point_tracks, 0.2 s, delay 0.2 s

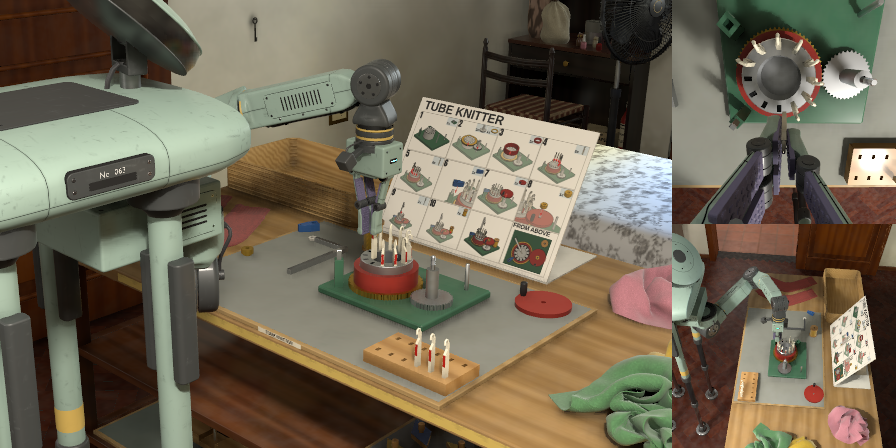R 62 -1 1753, -1 94 34, 74 24 -64, 4. Base. Camera 763, 1 -94 -34
0: (373.1, 155.2, 1.713)
1: (366.2, 221.0, 1.761)
2: (376.7, 224.3, 1.746)
base: (0.000, 0.000, 0.000)

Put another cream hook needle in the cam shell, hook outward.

0: (372.1, 156.5, 1.720)
1: (366.1, 222.0, 1.768)
2: (374.9, 224.8, 1.755)
